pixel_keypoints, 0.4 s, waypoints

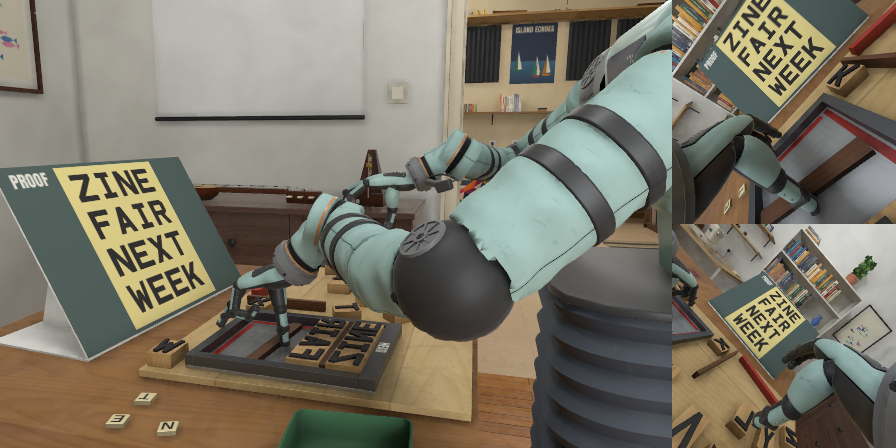R 51 -6 936, -41 88 22, -89 -44 8, 72, tips 13 -3 104, 18 82 105, 4 82 105. L -119 151 732, -16 96 21, 94 22 -25, 61, tips 13 11 103, 13 -89 104, 5 -37 62. Base. Camera 313, 0 -99 -17

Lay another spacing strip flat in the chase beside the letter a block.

R555404500548509500505478500t500501500m500500500 L429533494444665494392643494t500499500i500500500m500500500 B500500500
